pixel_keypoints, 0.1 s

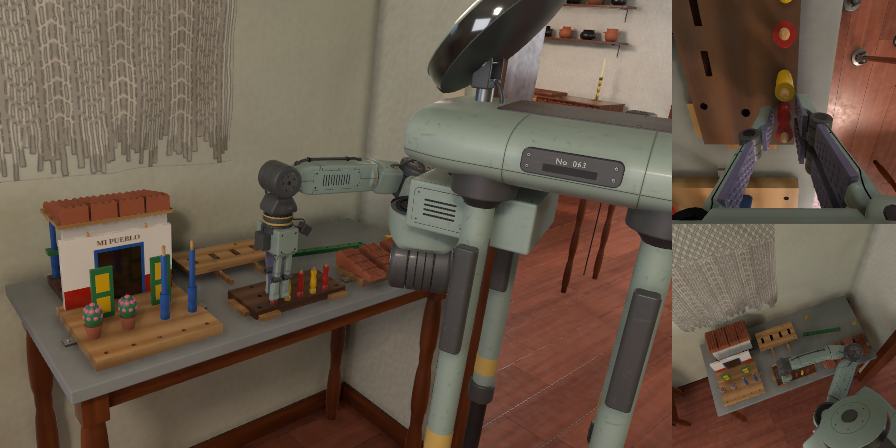R -133 139 1260, -8 94 33, 64 30 -71, 21. Base. Camera 590, 7 -94 -33

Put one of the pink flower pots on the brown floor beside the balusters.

R441505495 B500500500
